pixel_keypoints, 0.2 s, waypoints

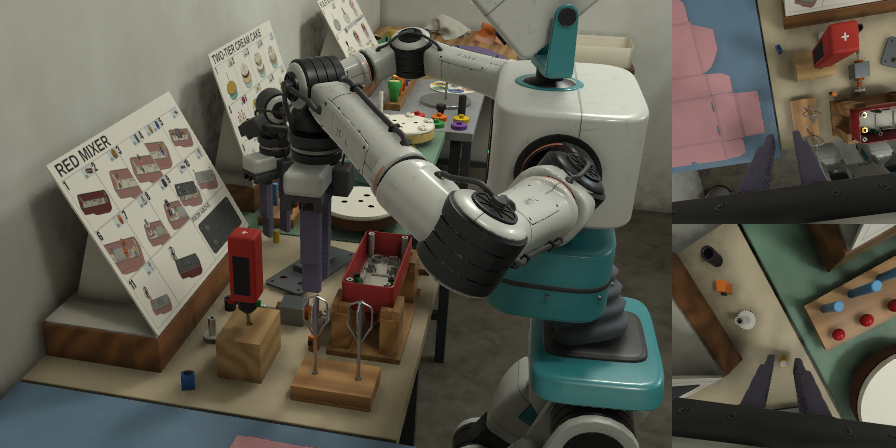R -122 8 1669, -1 91 41, 77 -25 59, 32. L -26 68 1068, -1 91 42, 24 -40 88, 30. Base. Camera 1549, 1 -91 -41

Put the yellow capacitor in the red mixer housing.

R439429501436511507444508496 L479451500484563500474589500 B499500500
